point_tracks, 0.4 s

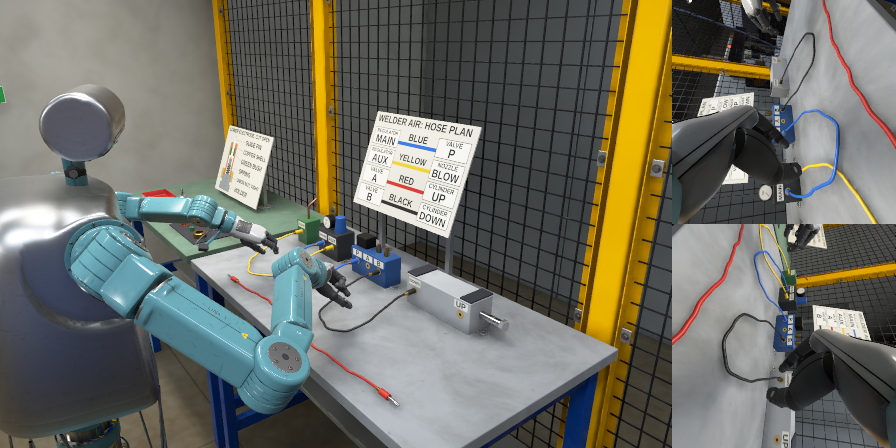R 25 173 1238, 65 65 40, -5 -48 87, 16, tips 15 25 124, 16 69 125, 6 43 74. L -195 78 1525, 39 53 75, -90 3 44, 16, tips 15 -25 125, 16 -69 125, 6 -43 74. Base. Camera 1534, -2 -94 -34
0: (311.2, 265.5, 1.190)
1: (346.1, 301.7, 1.222)
2: (345.0, 292.3, 1.254)
3: (0.015, 0.025, 0.124)
4: (0.016, 0.069, 0.125)
5: (0.006, 0.043, 0.074)
10: (246.1, 228.4, 1.434)
11: (262.3, 250.0, 1.533)
12: (272.9, 249.9, 1.517)
13: (0.015, -0.025, 0.125)
14: (0.016, -0.069, 0.125)
15: (0.006, -0.043, 0.074)
base: (0.000, 0.000, 0.000)

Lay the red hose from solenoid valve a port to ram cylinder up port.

0: (317.7, 280.3, 1.137)
1: (354.8, 320.4, 1.154)
2: (357.8, 309.0, 1.183)
4: (0.015, 0.069, 0.125)
10: (237.5, 232.7, 1.428)
11: (249.8, 252.9, 1.532)
12: (261.7, 250.5, 1.524)
14: (0.015, -0.069, 0.125)
